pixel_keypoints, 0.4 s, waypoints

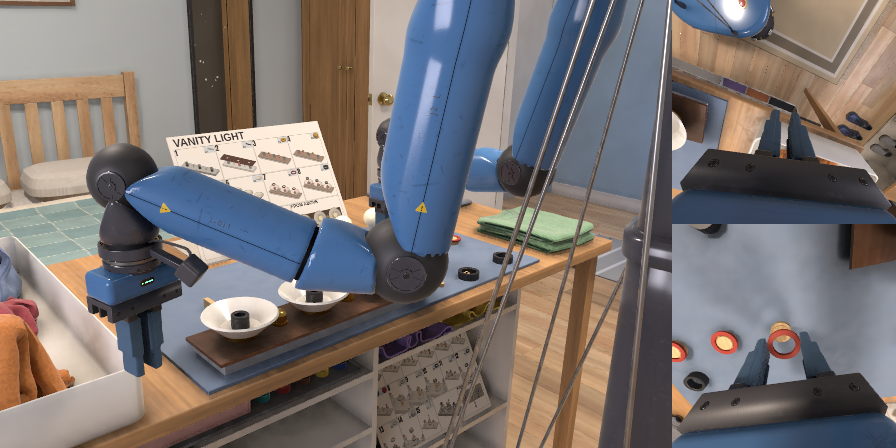R 121 28 1390, 0 95 31, -77 20 -61, 44. L -231 162 760, 0 95 31, -62 24 -75, 14. Base. Camera 1319, 0 -95 -31

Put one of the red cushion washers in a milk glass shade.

R536427451544506450526515454 L297561499 B500500500
